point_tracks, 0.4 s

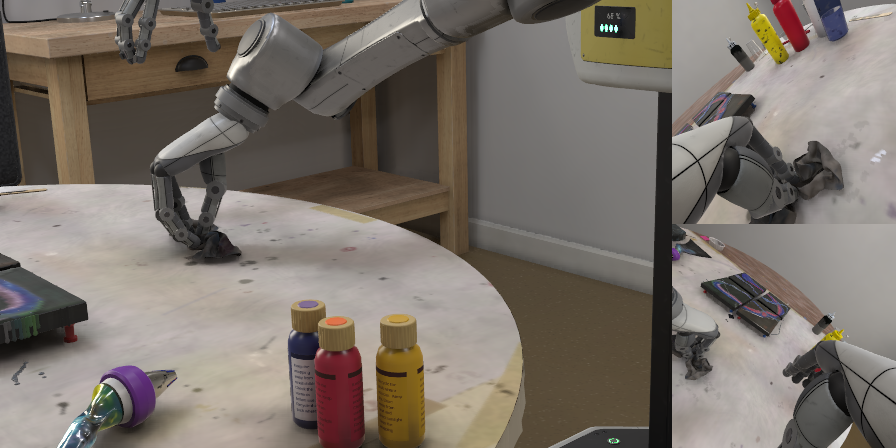R -211 -235 1440, 5 96 26, -78 20 -59, 104, tips 9 -10 133, 25 112 135, 7 113 135, -11 113 131. L -168 11 1280, 4 96 26, 99 -8 13, 0, tips 17 -43 134, 26 -56 136, 5 -53 136, -11 -52 131. Camera 357, -5 -96 -26
0: (168.1, -46.4, 1.408)
1: (215.6, 41.7, 1.477)
2: (134.8, 51.6, 1.404)
3: (0.009, -0.010, 0.133)
4: (0.025, 0.112, 0.135)
5: (0.007, 0.113, 0.135)
6: (-0.011, 0.113, 0.131)
10: (185.0, 131.9, 1.249)
11: (201.5, 231.3, 1.281)
12: (184.5, 232.7, 1.279)
13: (0.017, -0.043, 0.134)
14: (0.026, -0.056, 0.136)
15: (0.005, -0.053, 0.136)
16: (-0.011, -0.052, 0.131)

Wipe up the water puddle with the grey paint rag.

0: (168.3, -46.5, 1.408)
1: (215.6, 41.7, 1.476)
2: (134.8, 51.4, 1.403)
10: (192.1, 133.3, 1.233)
11: (208.8, 233.9, 1.266)
12: (191.4, 235.3, 1.263)
13: (0.020, -0.069, 0.123)
14: (0.021, -0.038, 0.129)
15: (0.005, -0.044, 0.131)
